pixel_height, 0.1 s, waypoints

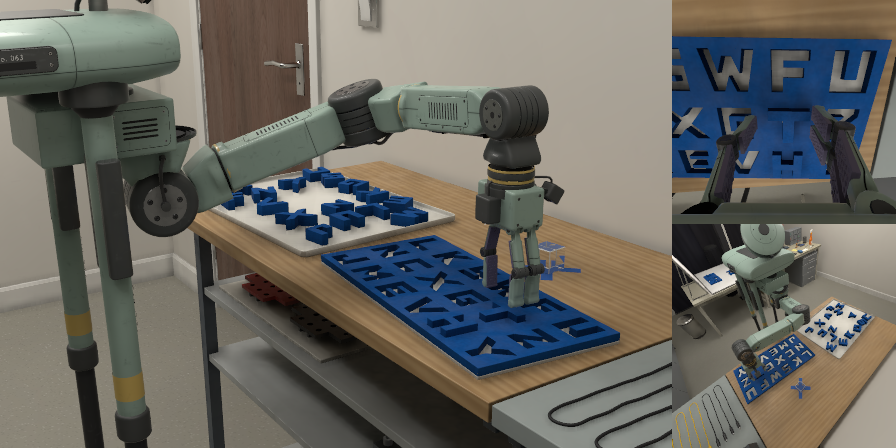R 231 457 1148, 0 100 0, 43 0 -90, 66. Base. Camera 517, -1 30 95, 100 2 0

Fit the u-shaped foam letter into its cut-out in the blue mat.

R471253078500501499497 B500500500
